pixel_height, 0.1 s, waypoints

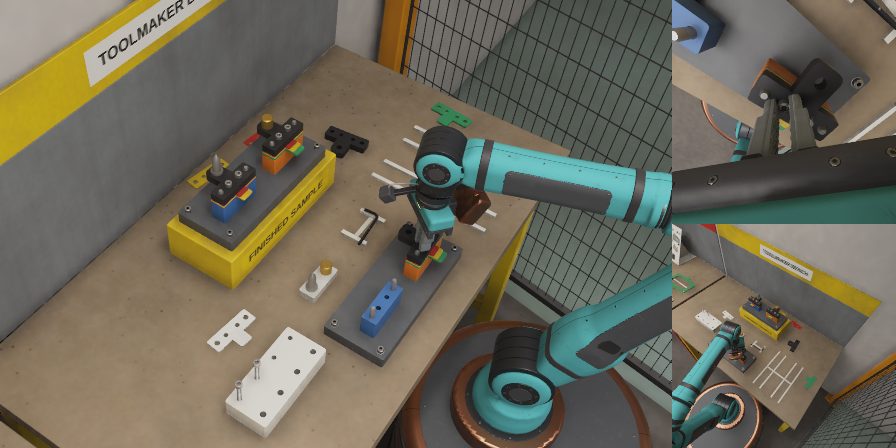R 244 1185 992, 0 100 0, -29 0 96, 12. Camera 1292, 5 76 65, 100 -7 0

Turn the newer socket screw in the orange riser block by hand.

R422240107500499500515
